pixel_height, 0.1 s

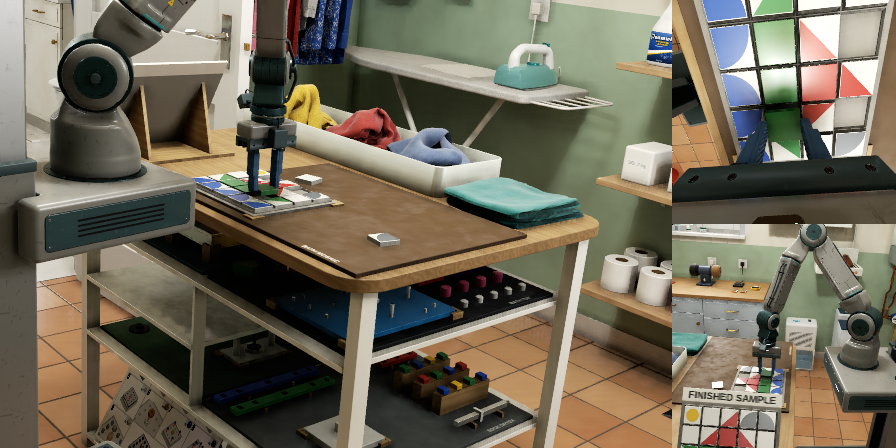R -100 473 1742, 0 100 0, 76 0 65, 41. Base. Camera 523, 3 30 95, 100 -8 0

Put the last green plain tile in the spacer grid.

R263183045500500500495 B500500500
